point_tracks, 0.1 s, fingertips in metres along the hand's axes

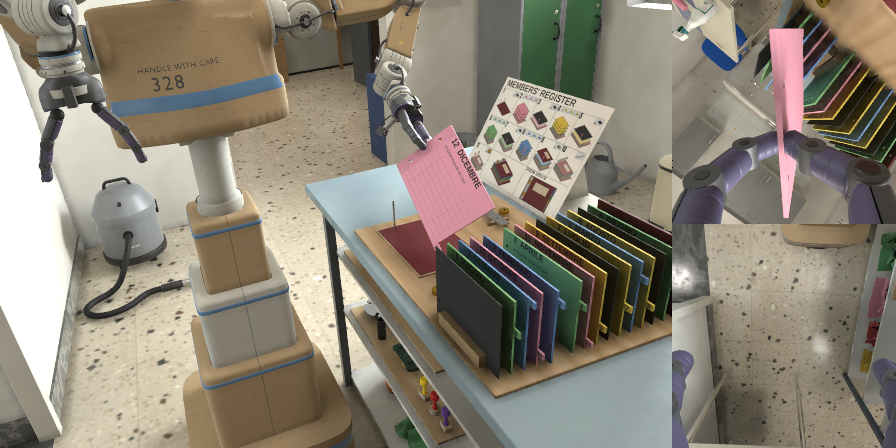R -396 -99 903, 10 88 46, 94 -24 26, 126, tips 0 -74 146, 0 74 147. L 189 -167 1183, 25 76 -60, 68 31 67, 0, tips 0 6 145, 0 -8 146. Base. Camera 679, -10 -88 -46
0: (70.2, 90.2, 0.848)
1: (45.8, 172.4, 0.884)
2: (139.4, 153.7, 0.922)
3 thumb: (0.000, -0.074, 0.146)
4 index: (0.000, 0.074, 0.147)
10: (404.6, 109.7, 1.256)
11: (425.6, 147.0, 1.190)
12: (420.3, 143.2, 1.177)
13 thumb: (0.000, 0.006, 0.145)
14 index: (0.000, -0.008, 0.146)
base: (0.000, 0.000, 0.000)

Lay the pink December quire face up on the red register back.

0: (70.1, 90.3, 0.848)
1: (45.8, 172.6, 0.884)
2: (139.3, 153.8, 0.922)
10: (395.8, 119.5, 1.291)
11: (416.2, 153.1, 1.218)
12: (411.6, 148.2, 1.204)
13 thumb: (0.000, -0.020, 0.128)
14 index: (0.000, 0.033, 0.114)
